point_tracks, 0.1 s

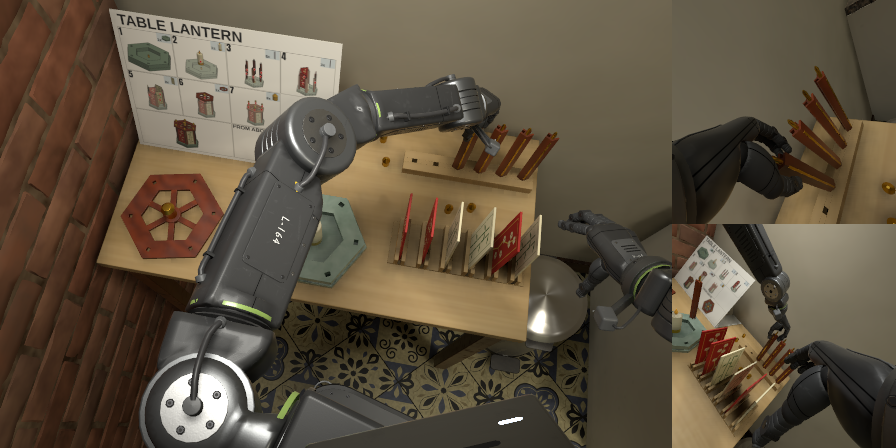R 340 47 785, -15 24 96, -13 -97 22, 81, tips 13 -10 103, 18 89 104, 3 90 105, -11 90 102, -24 88 86. L 254 -174 1005, 0 35 94, -68 69 -26, 30, tips 13 -18 105, 20 -60 105, 6 -61 105, -8 -34 56, -18 -33 50. Base. Camera 1063, 0 -34 -94
0: (629.1, 238.2, 0.669)
1: (581.3, 291.2, 0.773)
2: (565.7, 222.0, 0.796)
3: (0.013, -0.010, 0.103)
4: (0.018, 0.089, 0.104)
5: (0.003, 0.090, 0.105)
6: (-0.011, 0.090, 0.102)
7: (-0.024, 0.088, 0.086)
10: (491.7, 89.9, 0.893)
11: (465.9, 136.8, 0.999)
12: (482.7, 119.0, 1.011)
13: (0.013, -0.018, 0.105)
14: (0.020, -0.060, 0.105)
15: (0.006, -0.061, 0.105)
16: (-0.008, -0.034, 0.056)
17: (-0.018, -0.033, 0.050)
base: (0.000, 0.000, 0.000)

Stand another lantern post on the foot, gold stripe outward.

0: (629.3, 238.1, 0.670)
1: (581.5, 291.2, 0.774)
2: (565.9, 222.0, 0.796)
5: (0.003, 0.089, 0.105)
10: (491.8, 90.1, 0.894)
11: (466.7, 136.0, 1.000)
12: (482.1, 119.8, 1.012)
13: (0.013, -0.023, 0.104)
14: (0.020, -0.058, 0.105)
15: (0.005, -0.059, 0.105)
